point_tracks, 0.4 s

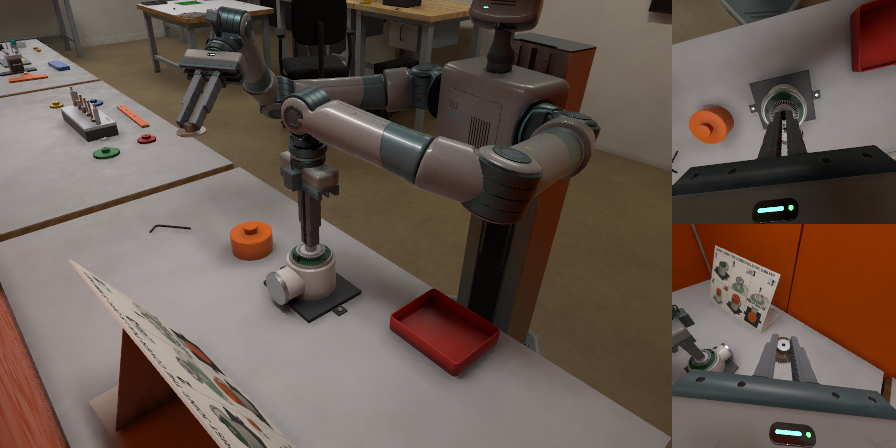R -290 -204 975, -25 89 -38, -95 -16 25, 22. L -51 27 974, 0 85 53, 59 43 -69, 9. Base. Camera 665, 0 -85 -52
0: (209.8, 73.7, 1.021)
1: (198.0, 121.5, 0.969)
2: (179.5, 119.3, 0.980)
10: (307.7, 182.6, 0.911)
11: (313.3, 239.9, 0.965)
12: (305.3, 233.4, 0.984)
base: (0.000, 0.000, 0.000)

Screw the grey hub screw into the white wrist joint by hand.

0: (209.9, 73.4, 1.021)
1: (193.3, 120.6, 0.972)
2: (184.5, 119.6, 0.977)
10: (307.8, 181.4, 0.911)
11: (307.7, 238.5, 0.965)
12: (310.6, 233.2, 0.981)
